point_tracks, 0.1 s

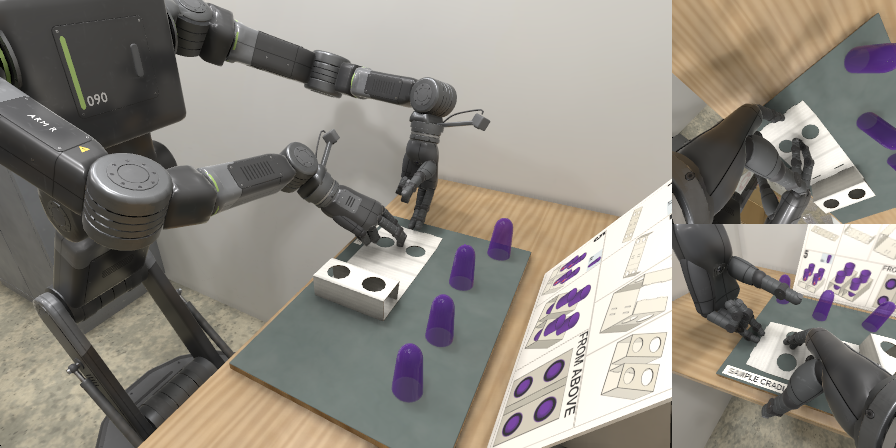R 78 14 900, 31 52 79, 84 24 -48, 96, tips 15 -12 123, 24 105 124, 6 107 125, -10 40 66, -22 39 60. L 149 -29 879, -43 83 -35, -29 -50 -82, 96, tips 15 12 123, 24 -105 125, 6 -112 124, -10 -40 66, -21 -39 60. Base. Camera 1359, -3 -86 -52
0: (357.5, 196.2, 0.804)
1: (348.7, 223.3, 0.928)
2: (399.4, 237.2, 0.872)
3: (0.015, -0.012, 0.123)
4: (0.024, 0.105, 0.124)
5: (0.006, 0.107, 0.125)
6: (-0.010, 0.040, 0.066)
7: (-0.022, 0.039, 0.060)
10: (431.9, 160.9, 0.921)
11: (405.5, 191.9, 0.831)
12: (414.4, 222.8, 0.926)
13: (0.015, 0.012, 0.123)
14: (0.024, -0.105, 0.125)
15: (0.006, -0.112, 0.124)
16: (-0.010, -0.040, 0.066)
17: (-0.021, -0.039, 0.060)
base: (0.000, 0.000, 0.000)

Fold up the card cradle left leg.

0: (358.2, 198.8, 0.806)
1: (348.1, 224.7, 0.930)
2: (398.7, 239.8, 0.876)
4: (0.023, 0.106, 0.124)
5: (0.004, 0.103, 0.127)
6: (-0.010, 0.040, 0.067)
7: (-0.021, 0.039, 0.060)
10: (431.6, 159.9, 0.918)
11: (405.1, 190.2, 0.828)
12: (413.5, 221.3, 0.918)
14: (0.024, -0.106, 0.124)
15: (0.006, -0.104, 0.127)
17: (-0.022, -0.039, 0.060)
